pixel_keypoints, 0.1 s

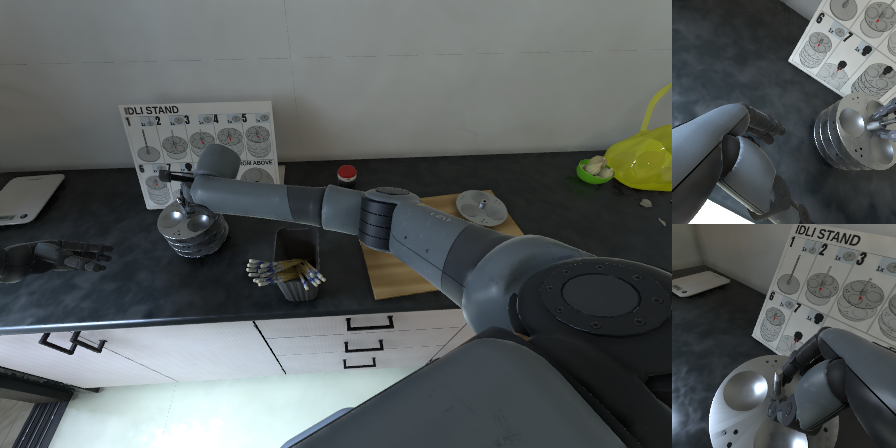R -374 -40 706, -43 75 51, -43 -66 61, 5, tips 16 30 123, 24 57 125, 6 45 64, -14 43 56. L -499 75 591, 81 25 54, 52 14 -84, 96, tips 17 13 122, 29 -106 123, 6 -107 125, -18 -107 121. Camera 653, 0 -64 -77

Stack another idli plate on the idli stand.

R361415500353481497352470504t500497500i500502500m500500500r500500500 L185535500
